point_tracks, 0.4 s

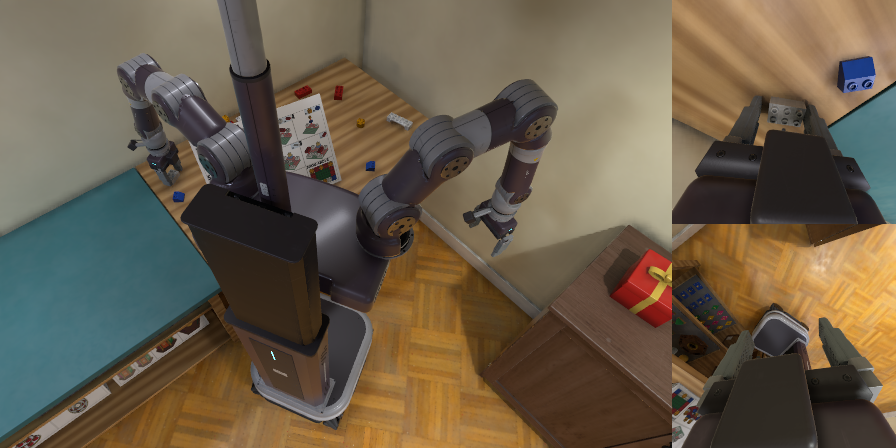R 417 37 1191, 0 55 84, 43 76 -50, 94. L -560 -169 1463, 0 55 83, -31 79 -52, 61. Base. Camera 1148, 0 -55 -83
0: (498.4, 211.8, 1.091)
1: (472.6, 221.0, 1.220)
2: (497.1, 252.6, 1.163)
10: (159.4, 149.3, 1.363)
11: (165.3, 182.5, 1.442)
12: (177.5, 165.1, 1.485)
base: (0.000, 0.000, 0.000)

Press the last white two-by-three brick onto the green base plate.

0: (498.5, 211.8, 1.091)
1: (472.6, 221.1, 1.220)
2: (497.2, 252.6, 1.163)
10: (159.4, 149.4, 1.364)
11: (168.3, 178.2, 1.453)
12: (174.6, 169.4, 1.474)
